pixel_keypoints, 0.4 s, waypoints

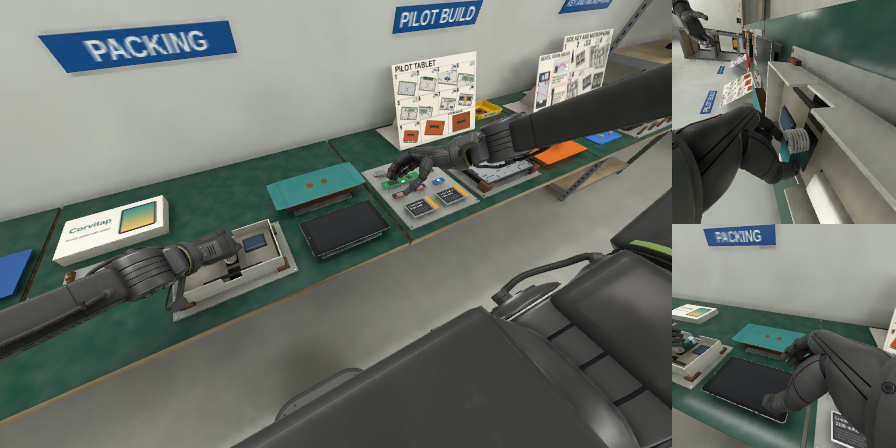R 144 -95 512, -58 70 42, -42 -70 58, 50, tips 13 8 105, 18 71 106, 3 71 105, -10 71 102, -23 73 92. L -273 62 563, -28 1 96, -90 34 -27, 15, tips 13 -20 104, 13 -58 105, 6 -38 52, -9 -36 47, -18 -35 43. Base. Camera 525, 0 -64 -77

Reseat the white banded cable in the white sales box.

R602369500570450504554425496t500500500i500499500m500500500r500500500l500500500 L383550524389542523397538515t501485496i502515496m500500500r501501501l501501500 B500500500
